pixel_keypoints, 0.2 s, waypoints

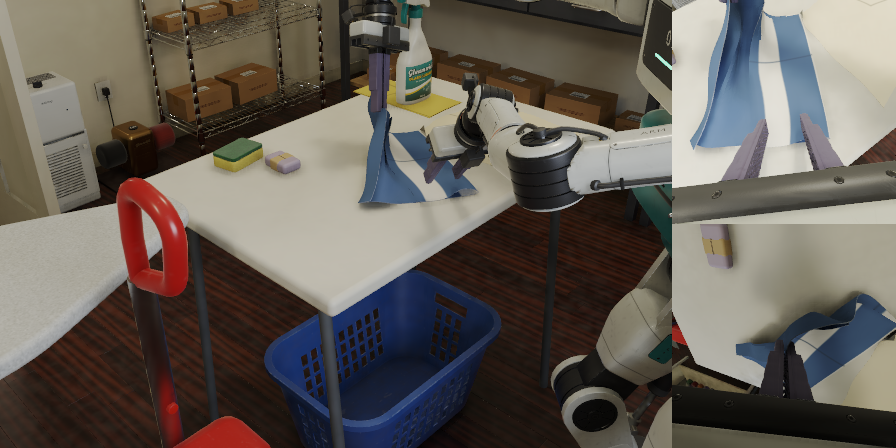R 89 -244 1511, -1 100 7, 77 -3 64, 3. L 204 -97 1386, -15 34 93, 96 -16 22, 48. Camera 687, -3 -86 -51

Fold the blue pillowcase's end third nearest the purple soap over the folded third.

R542237500536323499546324501 L623394510
